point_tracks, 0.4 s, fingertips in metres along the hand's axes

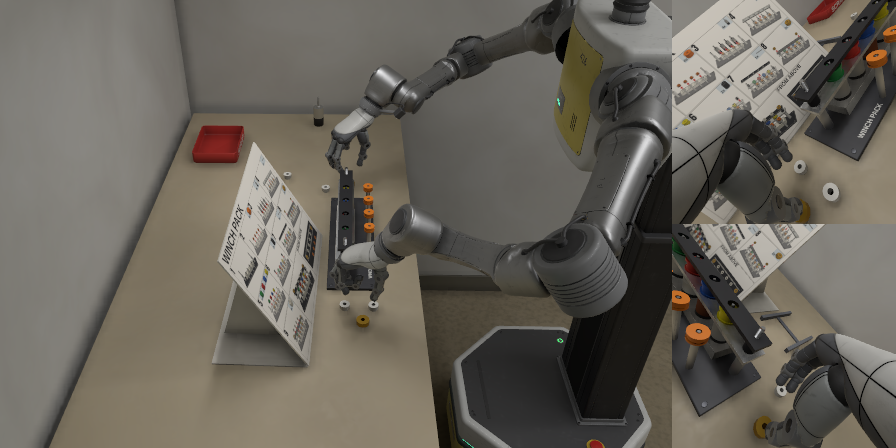R 37 -159 1745, 0 81 59, -91 24 -33, 44, tips 14 20 134, 25 81 135, 7 81 135, -11 43 71. L 52 136 1357, 0 80 59, 90 26 -36, 43, tips 14 -21 134, 26 -80 135, 6 -81 136, -11 -43 71. Base. Camera 988, 0 -81 -59
0: (349.3, 122.8, 1.674)
1: (359.6, 160.8, 1.755)
2: (337.7, 165.8, 1.734)
3 thumb: (0.014, 0.020, 0.134)
4 index: (0.025, 0.081, 0.135)
5 middle: (0.007, 0.081, 0.135)
6 ring: (-0.011, 0.043, 0.071)
10: (361.0, 243.3, 1.286)
11: (374.0, 293.5, 1.346)
12: (346.0, 284.5, 1.368)
13 thumb: (0.014, -0.021, 0.134)
14 index: (0.026, -0.080, 0.135)
15 middle: (0.006, -0.081, 0.136)
16 ring: (-0.011, -0.043, 0.071)
base: (0.000, 0.000, 0.000)

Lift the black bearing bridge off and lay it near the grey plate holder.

0: (347.3, 108.8, 1.604)
1: (359.3, 150.0, 1.681)
2: (335.0, 152.9, 1.670)
4 index: (0.025, 0.080, 0.135)
6 ring: (-0.011, 0.044, 0.071)
10: (352.5, 200.0, 1.296)
11: (366.7, 249.7, 1.361)
12: (337.1, 245.1, 1.374)
16 ring: (-0.011, -0.044, 0.071)
